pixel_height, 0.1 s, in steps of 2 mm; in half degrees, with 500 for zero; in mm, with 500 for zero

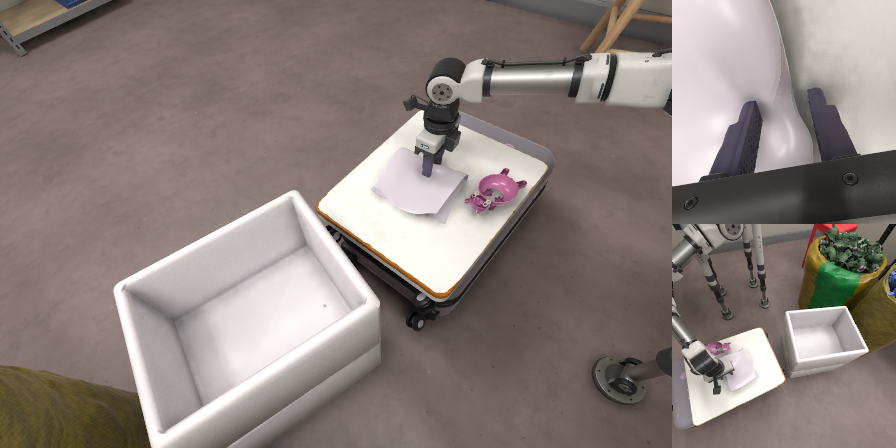R 161 637 587, -1 100 0, 61 1 79, 38. Camera 897, -9 82 56, 99 11 0

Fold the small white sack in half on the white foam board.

R432163133500500500507
